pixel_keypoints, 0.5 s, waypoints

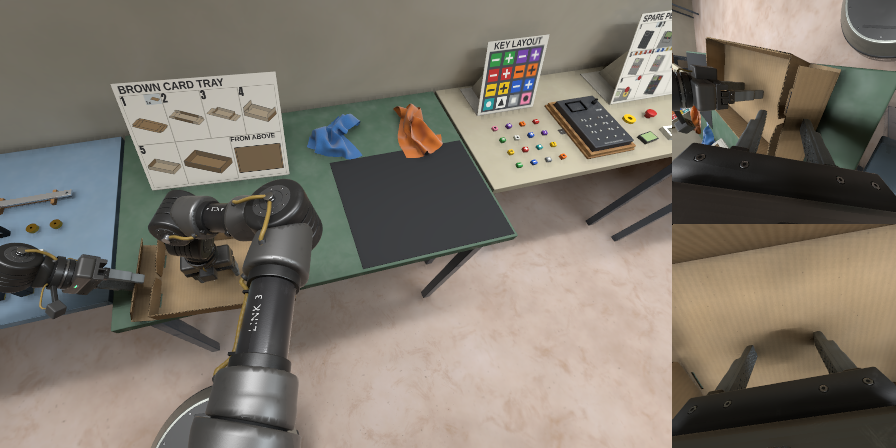R -310 134 837, -4 48 88, 97 -19 15, 80. L -487 141 758, 65 27 71, -74 42 53, 48. Base. Camera 1606, 4 -48 -88

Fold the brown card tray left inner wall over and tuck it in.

R370549507365581505402569505 L249563488289589498309580528 B500500500
